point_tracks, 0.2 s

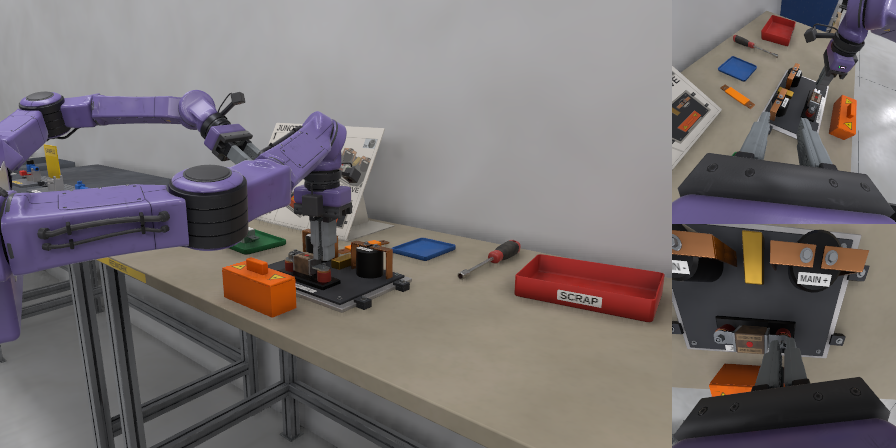R -22 52 1013, 2 97 25, 88 10 -47, 9. L -169 -125 1197, 72 64 -25, -49 22 -84, 40. Base. Camera 381, -2 -97 -25
0: (321.3, 187.1, 0.983)
1: (316.4, 250.2, 1.020)
2: (330.1, 252.2, 1.006)
10: (220.6, 132.6, 1.227)
11: (249.1, 167.6, 1.172)
12: (265.8, 163.9, 1.222)
base: (0.000, 0.000, 0.000)

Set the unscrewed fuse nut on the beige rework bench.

0: (323.0, 180.9, 0.965)
1: (320.8, 245.3, 1.002)
2: (329.1, 247.3, 0.989)
10: (220.5, 132.5, 1.226)
11: (249.0, 167.5, 1.171)
12: (265.6, 163.8, 1.222)
base: (0.000, 0.000, 0.001)
